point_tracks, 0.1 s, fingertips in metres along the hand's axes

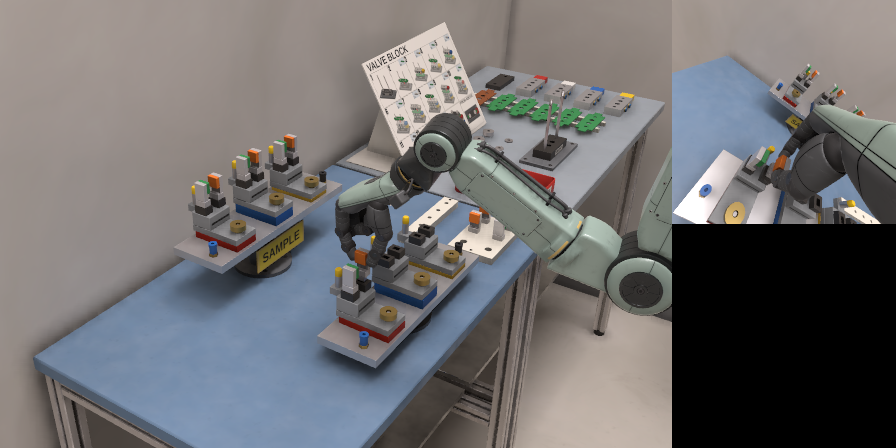R 45 51 1374, 0 87 50, -81 -30 51, 6, tips 19 39 148, 21 75 149, 8 54 76, -14 52 67. Base. Camera 1763, 0 -87 -50
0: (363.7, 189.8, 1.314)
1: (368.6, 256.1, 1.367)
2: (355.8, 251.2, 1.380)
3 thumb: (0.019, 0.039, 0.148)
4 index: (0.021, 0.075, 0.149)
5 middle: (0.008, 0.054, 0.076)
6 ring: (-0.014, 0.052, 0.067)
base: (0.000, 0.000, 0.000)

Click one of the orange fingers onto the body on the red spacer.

0: (363.3, 190.4, 1.316)
1: (366.7, 256.0, 1.371)
2: (356.8, 252.2, 1.381)
3 thumb: (0.022, 0.055, 0.144)
4 index: (0.023, 0.059, 0.144)
5 middle: (0.008, 0.054, 0.075)
